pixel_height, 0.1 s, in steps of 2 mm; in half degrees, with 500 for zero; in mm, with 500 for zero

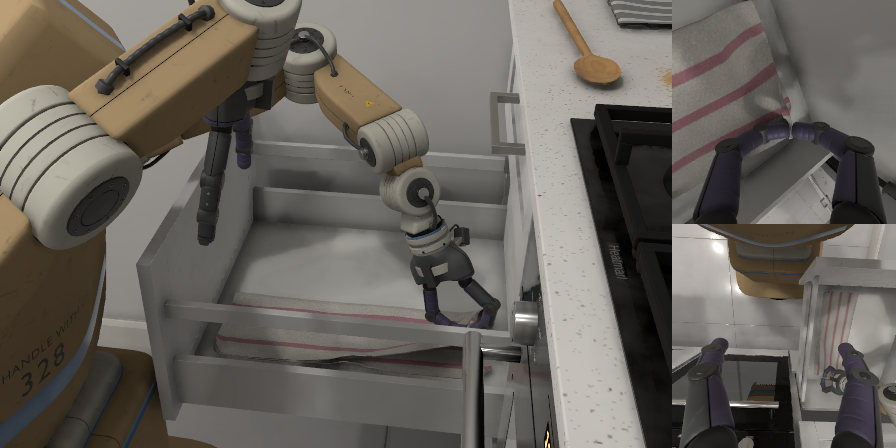R -114 411 691, -12 99 2, 15 0 99, 126, tips 0 -74 146, 0 74 147. L 188 748 847, 38 89 -25, 76 -46 -46, 0, tips 0 15 130, 0 -1 130. Camera 1245, 0 55 84, 100 0 0

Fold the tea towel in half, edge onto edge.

R226190417 L470340246497495499501t500494497i500509495
